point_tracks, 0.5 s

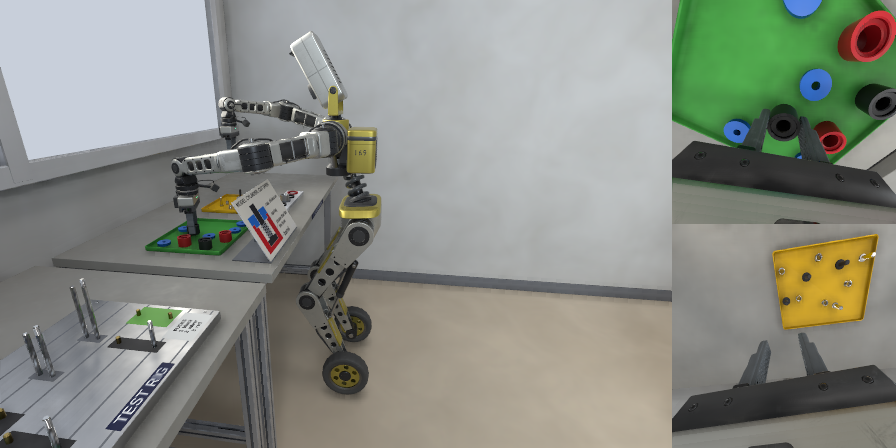R -473 -324 1577, -1 94 34, -5 34 -94, 40. L -483 13 1172, 0 94 34, 21 33 -92, 39. Base. Camera 449, 0 -94 -34
0: (228.6, 124.7, 1.536)
1: (233.4, 151.0, 1.605)
2: (229.1, 153.0, 1.549)
10: (187.2, 192.5, 1.131)
11: (190.9, 230.0, 1.145)
12: (193.9, 223.9, 1.199)
base: (0.000, 0.000, 0.000)

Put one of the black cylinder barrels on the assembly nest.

0: (228.7, 124.7, 1.536)
1: (233.5, 151.0, 1.605)
2: (229.1, 153.0, 1.549)
10: (190.5, 176.7, 1.132)
11: (194.1, 214.1, 1.149)
12: (196.9, 209.2, 1.198)
